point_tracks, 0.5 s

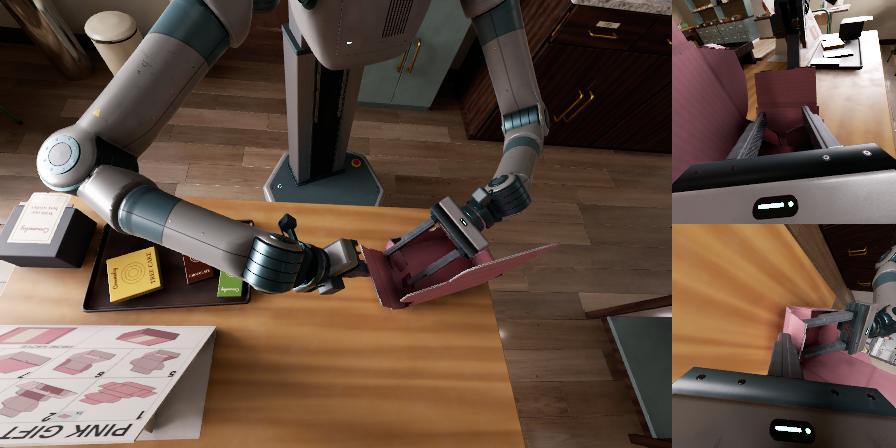R 64 97 634, 59 16 79, 76 -46 -47, 0. L 142 89 649, -81 57 10, -50 -78 37, 65. Base. Camera 1482, 11 -43 -90
0: (331.3, 266.4, 0.539)
1: (361.6, 270.8, 0.639)
2: (369.2, 267.1, 0.629)
10: (448.7, 232.8, 0.637)
11: (389.8, 248.4, 0.665)
12: (413.1, 281.5, 0.634)
base: (0.000, 0.000, 0.000)

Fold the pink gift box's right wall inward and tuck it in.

0: (355.2, 249.1, 0.528)
1: (373.2, 260.3, 0.635)
2: (381.8, 256.6, 0.628)
10: (447.2, 233.8, 0.644)
11: (389.0, 249.1, 0.673)
12: (411.9, 282.0, 0.642)
